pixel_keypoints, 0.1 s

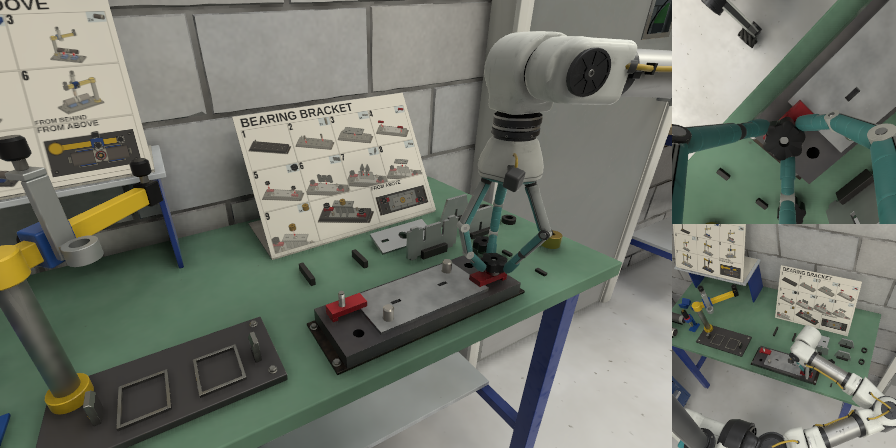R 254 60 598, 6 89 46, -65 -32 70, 33, tips 0 -22 198, 21 8 198, -18 15 198. Base. Camera 1225, -6 -89 -46

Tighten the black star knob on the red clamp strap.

R668451502667561510646547493t500528490i454494481m530464481 B500500500
